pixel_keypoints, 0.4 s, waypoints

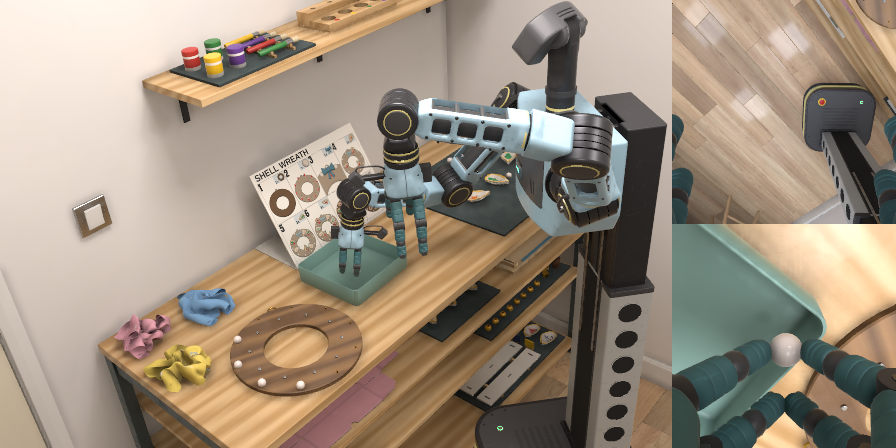R 36 114 1970, -4 85 53, -5 53 -85, 15, tips 19 -14 131, 19 17 131, -19 7 131, -19 -7 131. L 124 8 1328, 10 84 53, -9 -52 85, 112, tips 19 66 131, 19 -66 131, -19 -66 131, -19 66 131. Base. Camera 1242, -10 -84 -53

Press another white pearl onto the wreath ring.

R506550461504605457505613463t500501500i500497499m500498499r500502499 L565418499 B500500500
